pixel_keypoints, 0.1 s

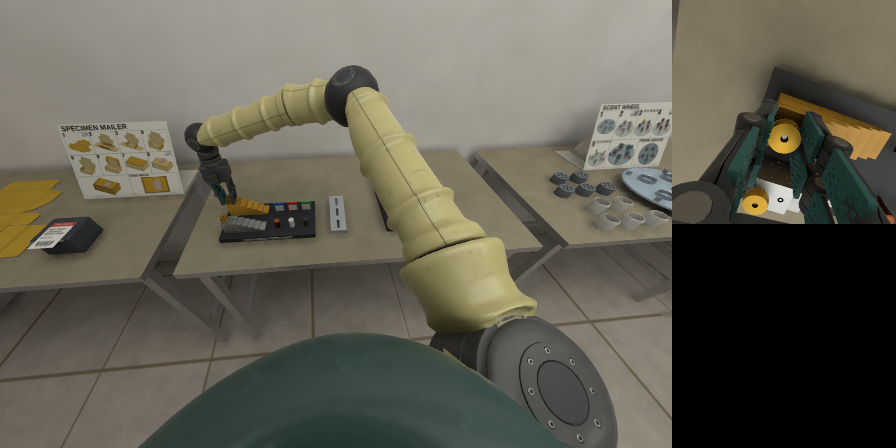R -406 -102 844, -1 68 73, 99 -9 9, 24. Base. Head -28 47. Camera 653, 0 -68 -73

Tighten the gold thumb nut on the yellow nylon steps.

R380418500390457505394459495 E500500
